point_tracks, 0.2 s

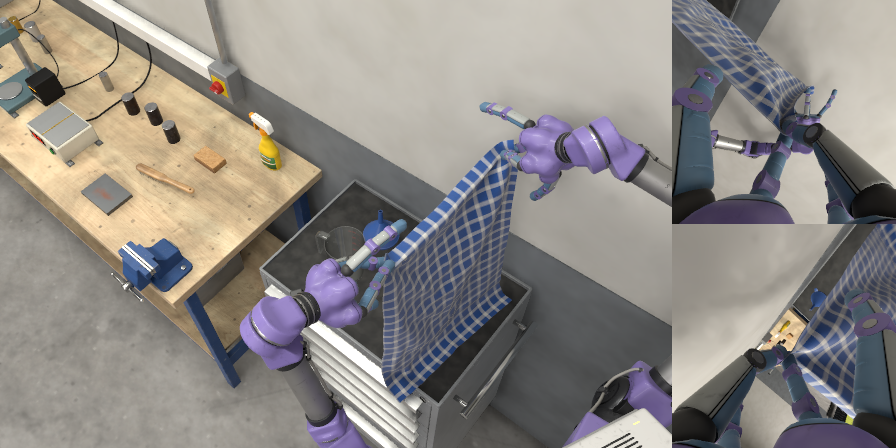R 384 -157 1382, -32 -6 94, -78 58 -23, 0, tips 0 -8 181, 115 0 177, -1 9 183, -115 0 177. L 95 86 1225, 77 -34 53, -61 -63 48, 0, tips 0 10 181, 115 0 177, -8 -2 180, -116 0 177. Camera 1640, -7 -59 -81
0: (545.5, 148.5, 1.269)
1: (513.8, 148.8, 1.385)
2: (507.2, 153.9, 1.380)
3: (0.000, -0.008, 0.181)
4: (0.115, 0.000, 0.177)
5: (-0.001, 0.009, 0.183)
6: (-0.115, 0.000, 0.177)
10: (336.0, 291.8, 1.161)
11: (380.5, 263.8, 1.229)
12: (387.2, 270.6, 1.220)
13: (0.000, 0.010, 0.181)
14: (0.115, 0.000, 0.177)
15: (-0.008, -0.002, 0.180)
16: (-0.116, 0.000, 0.177)

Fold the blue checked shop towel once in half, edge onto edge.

0: (532.2, 150.4, 1.299)
1: (503.3, 150.6, 1.415)
2: (496.8, 155.6, 1.411)
3: (0.000, 0.010, 0.170)
4: (0.116, 0.000, 0.177)
5: (0.000, -0.018, 0.168)
6: (-0.116, 0.000, 0.177)
10: (328.8, 291.9, 1.190)
11: (371.3, 262.9, 1.260)
12: (378.1, 269.7, 1.251)
13: (0.000, -0.009, 0.170)
15: (0.000, 0.018, 0.168)
